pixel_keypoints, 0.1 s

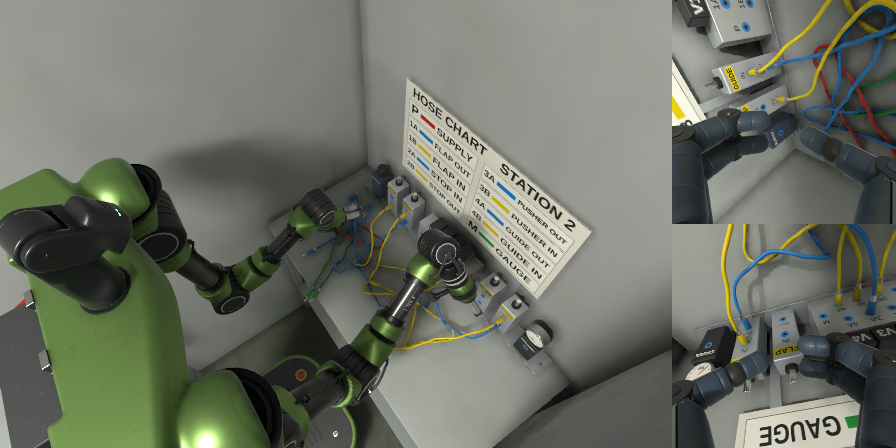R 340 183 1115, 37 33 87, -40 -79 47, 23, tips 0 -21 129, 12 20 130, -12 20 131. L 59 -15 1304, 67 -1 74, -66 45 61, 25, tips 0 22 130, 12 -20 131, -12 -20 131. Base. Camera 1277, -10 -52 -85

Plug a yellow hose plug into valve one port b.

R623589500631611502624594499t500500500i500500500m500500500 L495504496518508493525497499t500500500i500500500m500500500
